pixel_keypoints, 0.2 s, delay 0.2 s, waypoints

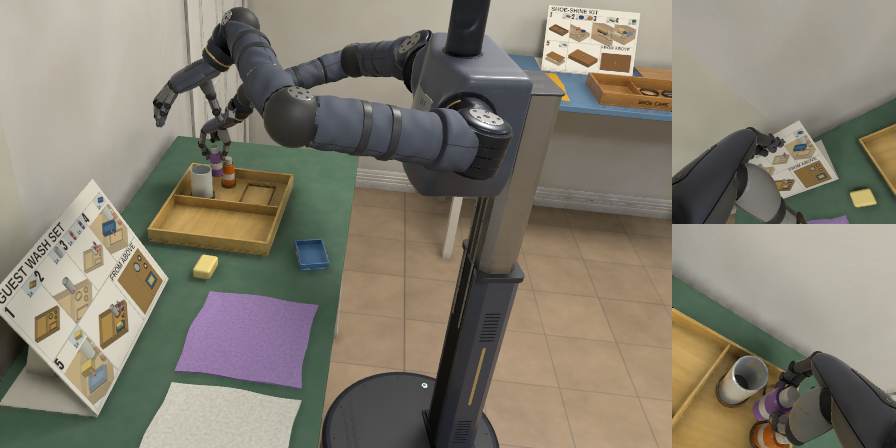R -350 -200 1831, -6 84 54, -97 -18 18, 26, tips 15 26 124, 24 67 125, 7 67 125, -10 43 56, -22 42 51. L -299 -219 1300, -7 84 54, 99 1 11, 96, tips 15 12 123, 21 -106 124, 4 -106 125, -13 -107 122, -28 -104 102. Base. Camera 975, 6 -84 -54

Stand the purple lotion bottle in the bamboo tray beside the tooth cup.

R366343525372401524363397525t502519495i498490497m500490496r500500500l500500500 L352256500 B500500500
